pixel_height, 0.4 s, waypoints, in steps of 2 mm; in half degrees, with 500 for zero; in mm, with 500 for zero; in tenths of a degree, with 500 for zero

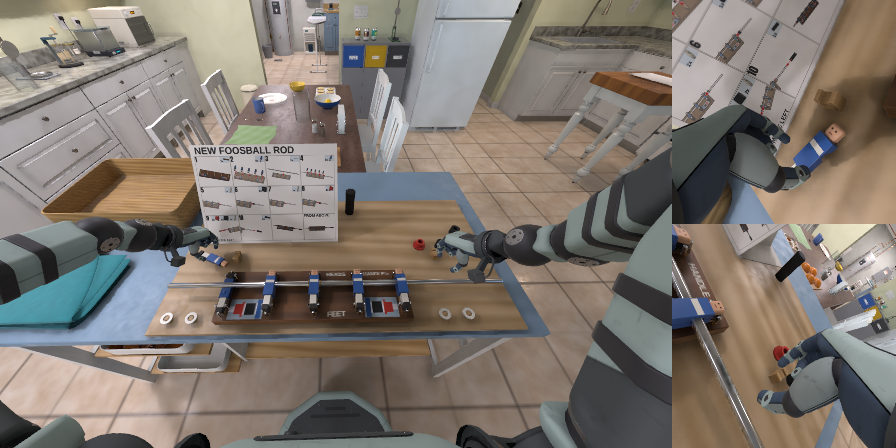R 280 479 314, 0 100 -1, -37 1 93, 22, tips 12 15 104, 12 63 105, 5 36 62, -8 34 55. L -374 543 388, 1 100 0, -40 0 -92, 21, tips 12 -16 104, 12 -63 105, 5 -37 63, -9 -34 55. Base. Camera 1412, 0 73 68, 100 0 0

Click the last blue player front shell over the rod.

R446260467500500500501i500500500m500500500r500500500 L212255423500501500495t500495500i500505500m500500500r500500499 B500500500
